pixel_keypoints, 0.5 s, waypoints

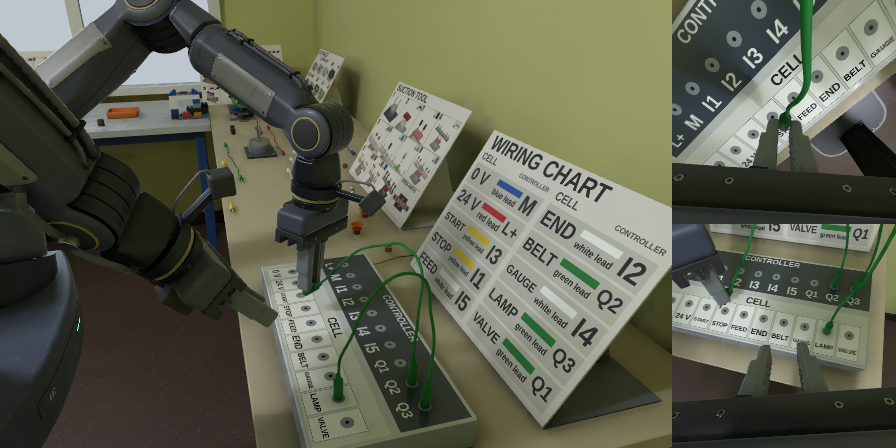R -91 98 571, 56 53 64, 54 36 -77, 26. L -40 82 723, -9 92 38, -55 27 -79, 11. Base. Camera 1267, 0 -91 -42

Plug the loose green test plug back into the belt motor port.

R345549500414609500430638500 L460472484470600458480592446
